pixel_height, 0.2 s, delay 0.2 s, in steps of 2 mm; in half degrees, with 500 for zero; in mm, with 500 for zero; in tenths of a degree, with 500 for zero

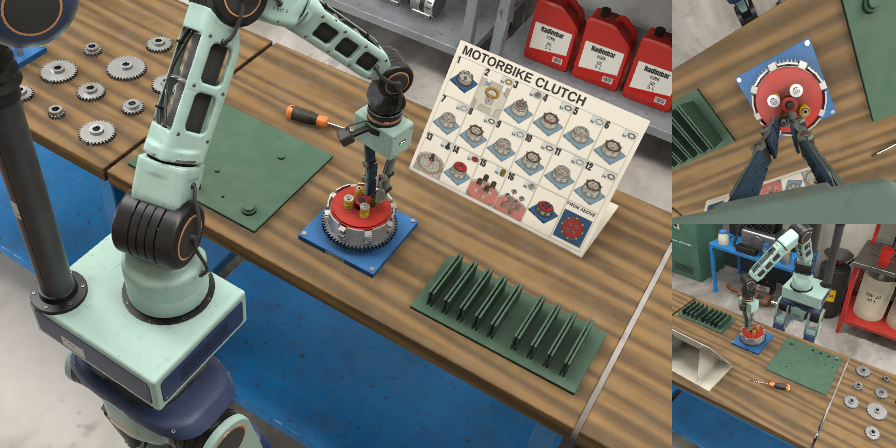R 129 1113 1163, 0 100 0, -71 0 70, 18. Base. Camera 2113, 3 72 69, 100 -5 0

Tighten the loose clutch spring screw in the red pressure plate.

R375188501500492500515 B500500500
